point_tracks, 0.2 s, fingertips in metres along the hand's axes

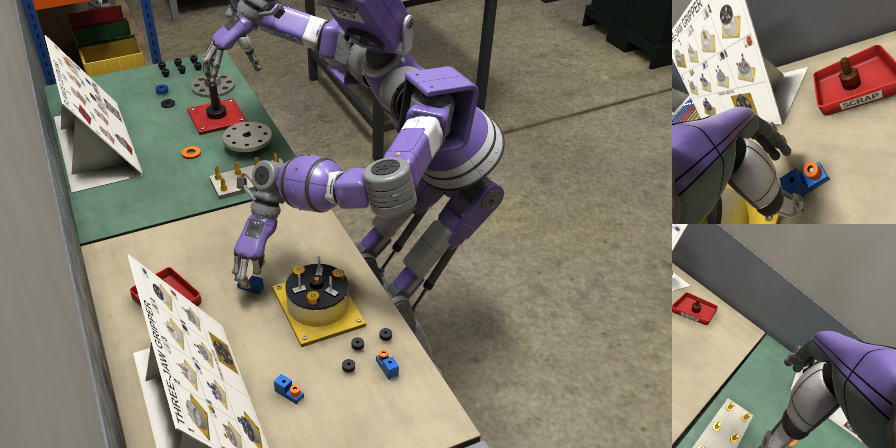R -246 -368 1834, 2 77 64, -90 29 -32, 96, tips 15 -12 123, 21 106 124, 4 106 125, -13 107 122. L -188 107 1692, 2 77 64, 41 -59 70, 51, tips 15 -15 125, 24 -79 126, 6 -82 126, -10 -40 66. Base. Camera 1211, -2 -77 -64
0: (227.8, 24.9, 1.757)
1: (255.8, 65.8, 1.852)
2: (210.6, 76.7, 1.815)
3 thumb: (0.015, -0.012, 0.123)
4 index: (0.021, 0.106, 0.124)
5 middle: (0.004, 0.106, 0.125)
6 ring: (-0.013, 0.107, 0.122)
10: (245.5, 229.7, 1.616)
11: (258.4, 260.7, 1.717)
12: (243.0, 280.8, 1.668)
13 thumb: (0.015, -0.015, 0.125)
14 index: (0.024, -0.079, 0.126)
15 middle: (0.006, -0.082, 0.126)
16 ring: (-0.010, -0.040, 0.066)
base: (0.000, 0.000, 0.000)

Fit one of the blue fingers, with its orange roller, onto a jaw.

10: (245.4, 231.8, 1.618)
11: (257.6, 263.3, 1.718)
12: (243.6, 282.0, 1.672)
13 thumb: (0.015, -0.017, 0.125)
14 index: (0.024, -0.075, 0.126)
15 middle: (0.006, -0.077, 0.126)
